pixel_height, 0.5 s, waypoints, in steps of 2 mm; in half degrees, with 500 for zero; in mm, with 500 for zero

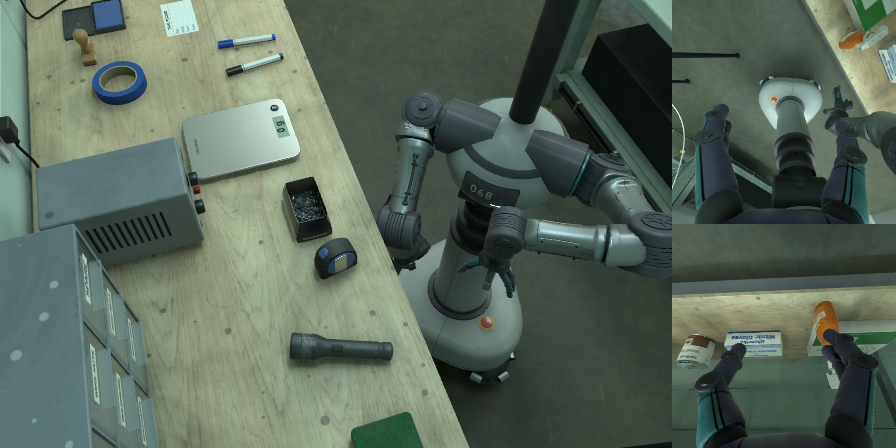R 91 1382 733, -49 86 -14, 32 3 -95, 64, tips 0 -38 97, 8 37 97, -8 37 97. L 274 1006 539, 0 100 0, -88 0 47, 83, tips 0 50 96, 8 -49 97, -8 -49 97. Camera 1839, -1 83 55, 100 1 0

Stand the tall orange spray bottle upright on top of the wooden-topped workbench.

R358314242490506522502t500499500i500501500m500501500 L485279416
